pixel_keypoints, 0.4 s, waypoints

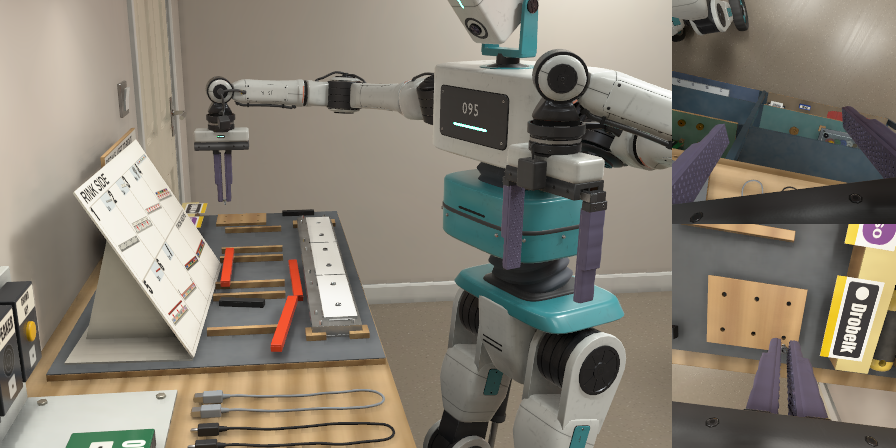R -274 -69 1881, 1 96 28, -100 3 -8, 8. L 276 67 1006, 1 96 28, 44 25 -86, 128. Base. Camera 531, -1 -96 -28

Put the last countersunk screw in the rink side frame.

R440390457446465458438465458 B500500500
